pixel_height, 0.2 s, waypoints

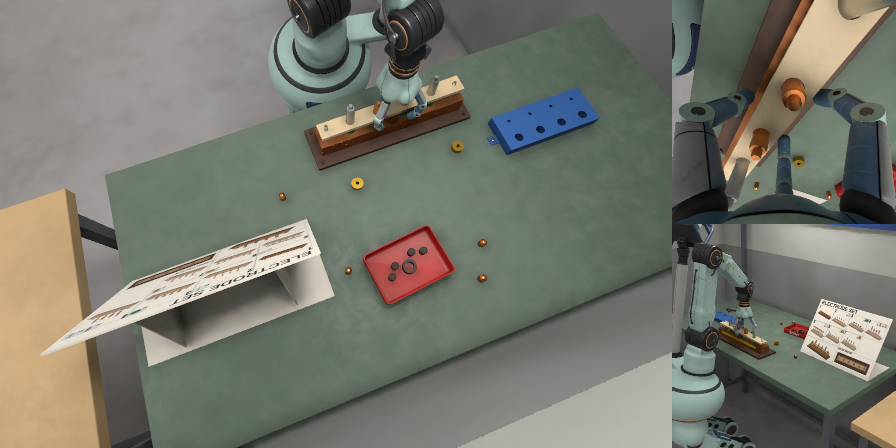R 120 688 503, -1 100 4, 36 4 -93, 74, tips 0 -45 147, 38 23 146, -39 22 147. Base. Camera 760, -2 95 30, 100 2 0

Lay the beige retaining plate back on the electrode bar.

R391109077496501498492t500506500i495497500m505497500 B500500500
